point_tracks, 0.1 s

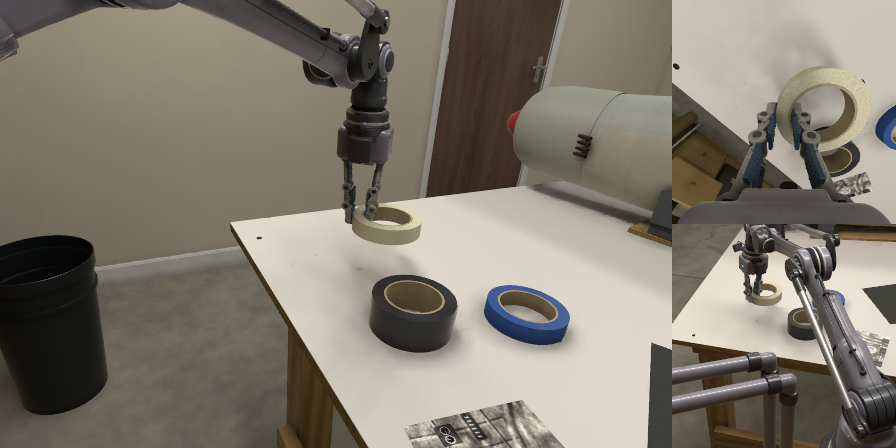R 39 -19 708, -5 88 46, 97 16 -20, 17. Camera 368, 6 -91 -40
0: (364.4, 140.2, 0.653)
1: (347.5, 209.5, 0.712)
2: (369.7, 212.9, 0.704)

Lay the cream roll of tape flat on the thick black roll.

0: (365.1, 141.2, 0.647)
1: (353.0, 211.7, 0.705)
2: (365.6, 213.6, 0.701)
